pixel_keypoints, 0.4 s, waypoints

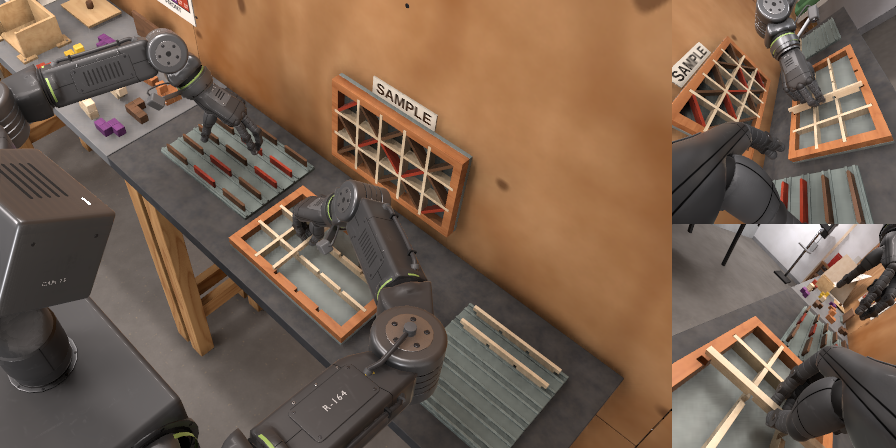R -49 26 1204, -6 59 80, -74 -57 37, 1, tips 13 32 105, 18 46 104, 4 45 101, -9 33 55, -17 33 50. L -195 -149 1220, 0 63 77, -97 -20 16, 81, tips 13 11 103, 20 -89 104, 6 -90 105, -8 -33 56, -18 -33 50. Base. Camera 995, 0 -63 -78

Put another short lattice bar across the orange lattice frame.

R475459503475527502468519500t500511497i500495498m500496498r500500500l500500500 L385301500t500500500i500500500r500500500l500500500 B500500500
